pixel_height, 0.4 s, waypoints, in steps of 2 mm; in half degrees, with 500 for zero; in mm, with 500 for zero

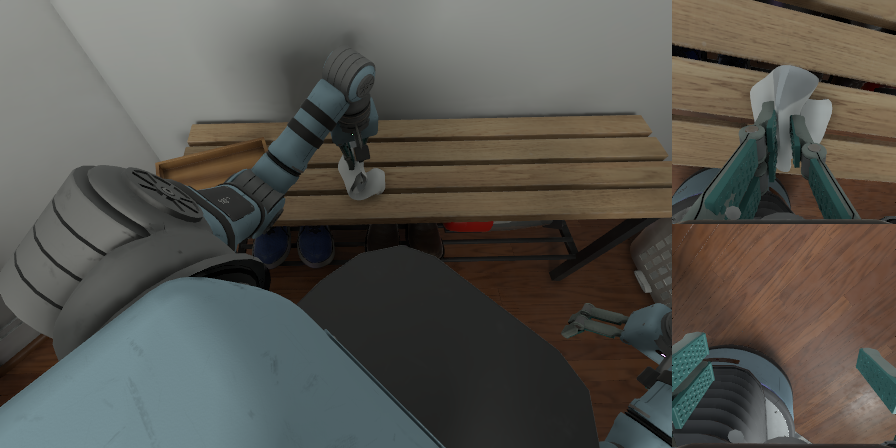R 445 589 90, 0 100 0, 72 0 -69, 120. L 36 537 478, 8 98 19, 97 -12 20, 10. Camera 1079, -1 86 50, 100 1 0

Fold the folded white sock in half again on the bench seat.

L330168249483490502496
